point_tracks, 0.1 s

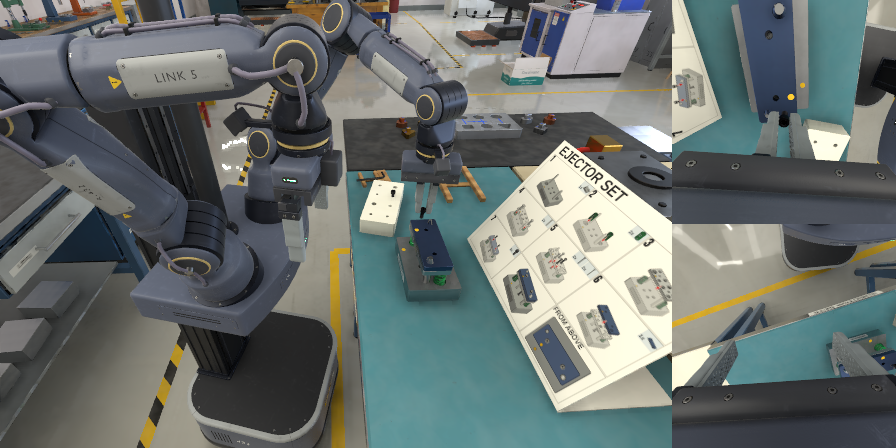R -36 1 500, 2 79 62, 22 -61 76, 110. L 189 -37 755, 2 78 62, -99 -8 13, 12. Base. Camera 589, -2 -79 -62
0: (302.9, 146.1, 0.426)
1: (295.3, 254.3, 0.451)
2: (321.0, 198.4, 0.550)
10: (431.1, 155.2, 0.680)
11: (415.2, 205.1, 0.757)
12: (430.2, 206.1, 0.753)
base: (0.000, 0.000, 0.000)

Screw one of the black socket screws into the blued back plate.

0: (302.8, 146.2, 0.426)
1: (295.3, 254.3, 0.451)
2: (321.0, 198.5, 0.550)
10: (435.7, 161.4, 0.678)
11: (422.1, 211.6, 0.752)
12: (431.4, 211.2, 0.753)
